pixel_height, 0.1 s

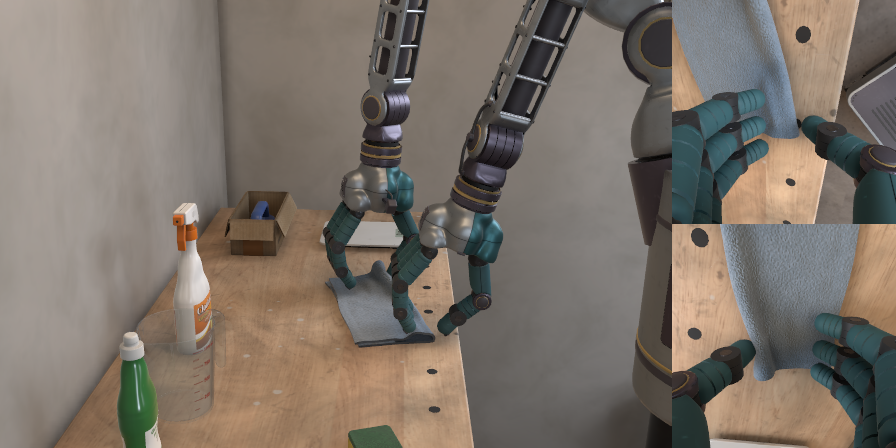R 70 652 1572, -8 100 -3, -98 -8 -20, 73, tips 0 -52 232, 37 50 235, 0 50 235, -37 50 235. L 169 655 1354, -29 96 5, 96 29 -4, 46, tips 0 38 232, 37 -35 234, 0 -36 235, -37 -34 234. Camera 699, 0 33 94, 100 0 0

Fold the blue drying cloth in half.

R369263059500500500501t500499500i500501500m500501500r500500500 L431314046500500500505t500503500i500498500m500498500r500496501
